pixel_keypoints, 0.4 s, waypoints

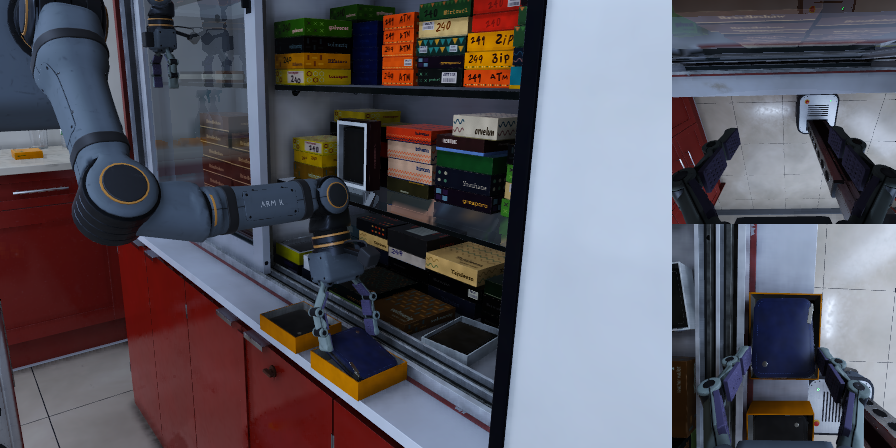R 22 182 882, 18 98 1, -80 15 -58, 82. L -445 -356 1421, 0 96 26, 59 21 -78, 106. Camera 459, 0 -96 -26

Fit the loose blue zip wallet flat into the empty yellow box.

R499565502541656510481690495 L327225500339297500322296500
